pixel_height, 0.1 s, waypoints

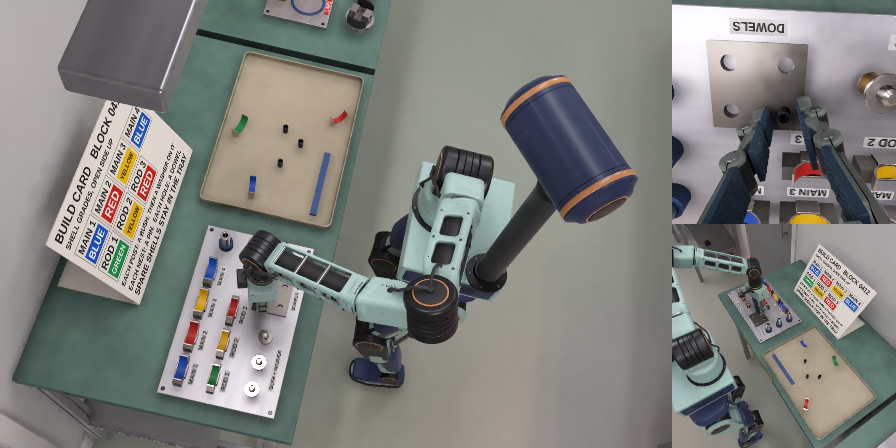R -10 1591 543, 1 100 0, 11 0 -99, 26. Base. Camera 1641, 9 90 42, 100 -10 0

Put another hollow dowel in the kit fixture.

R261295073500500500500 B500500500
